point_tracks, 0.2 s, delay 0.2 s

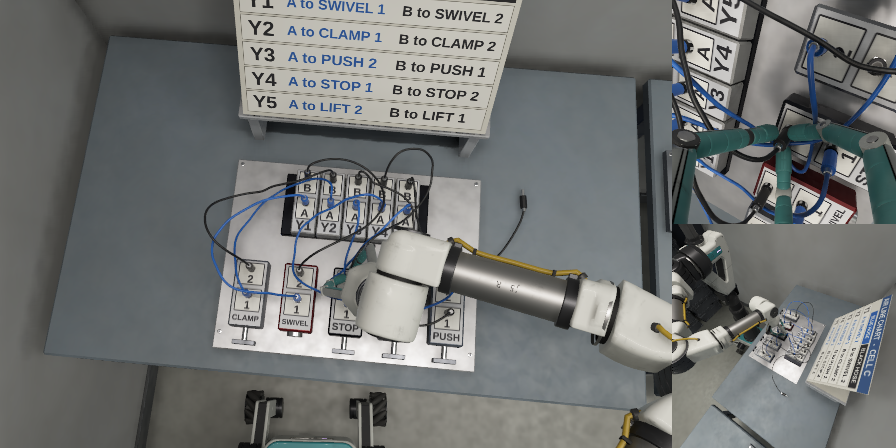R 26 91 1025, -15 -5 99, -30 95 0, 12, tips 0 -13 198, 9 5 198, -11 6 199. Base. Camera 1083, -1 -24 -97
0: (363.5, 286.1, 0.906)
1: (352.8, 266.8, 1.025)
2: (347.3, 284.1, 1.025)
3: (0.000, -0.013, 0.198)
4: (0.009, 0.005, 0.198)
5: (-0.011, 0.006, 0.199)
base: (0.000, 0.000, 0.000)

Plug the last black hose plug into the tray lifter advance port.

0: (365.1, 283.6, 0.881)
1: (355.2, 260.1, 1.000)
2: (347.1, 286.0, 1.000)
3: (0.000, -0.019, 0.200)
4: (0.016, 0.009, 0.200)
5: (-0.016, 0.010, 0.200)
